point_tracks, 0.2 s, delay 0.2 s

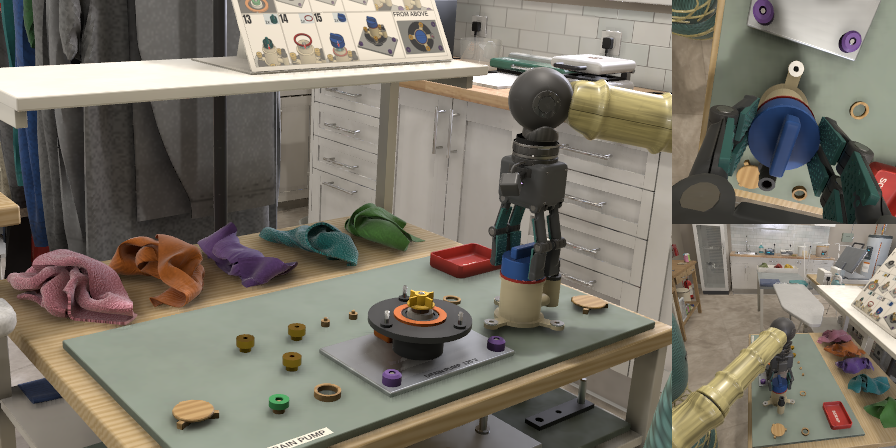R 271 50 1290, -3 95 30, -60 -26 76, 60. Camera 533, 3 -95 -30
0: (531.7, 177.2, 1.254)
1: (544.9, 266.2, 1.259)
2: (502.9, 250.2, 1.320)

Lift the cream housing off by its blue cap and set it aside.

0: (531.0, 182.3, 1.257)
1: (551.8, 274.2, 1.251)
2: (495.2, 252.2, 1.333)
